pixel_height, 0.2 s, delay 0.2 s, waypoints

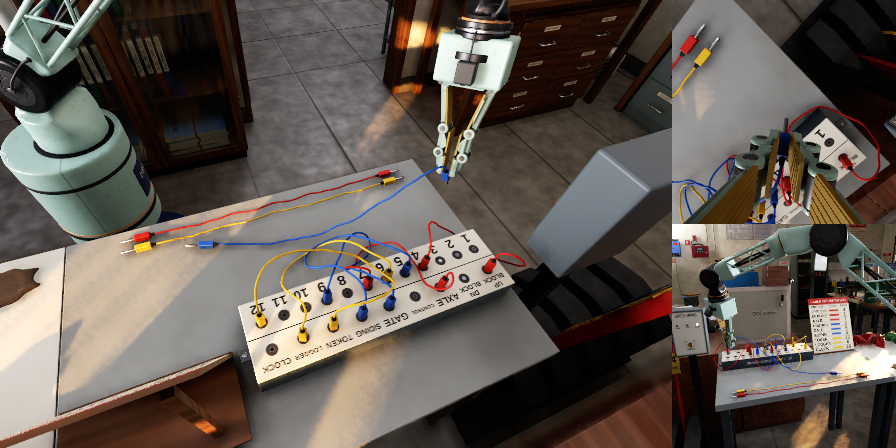R 261 503 565, 0 96 -28, 85 -15 -51, 13. Base. Camera 700, 4 79 62, 100 -5 0

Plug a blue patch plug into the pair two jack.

R467167209474486523487 B500500500
